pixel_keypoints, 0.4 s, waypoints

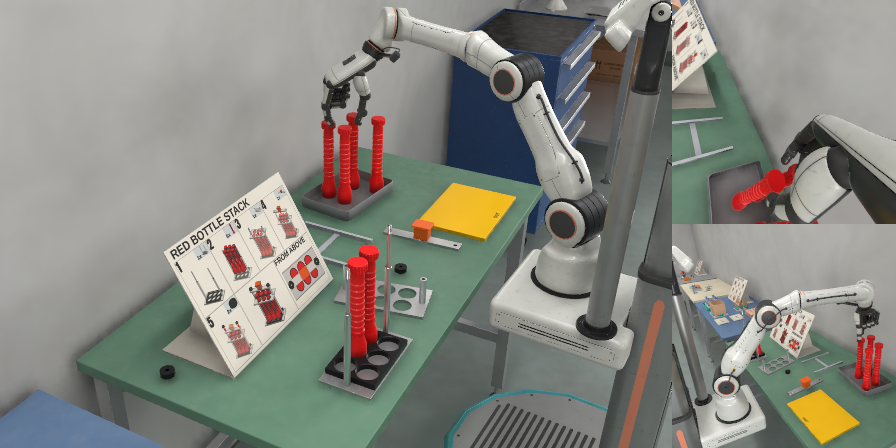R 24 -292 2113, 0 87 49, -99 6 -10, 32, tips 21 29 176, 21 104 178, 9 61 105, -14 57 94, -30 55 85. Base. Camera 1052, 0 -87 -49

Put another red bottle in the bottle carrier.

R509293506516353505500354506t500500500i500500500m500500500l500500500
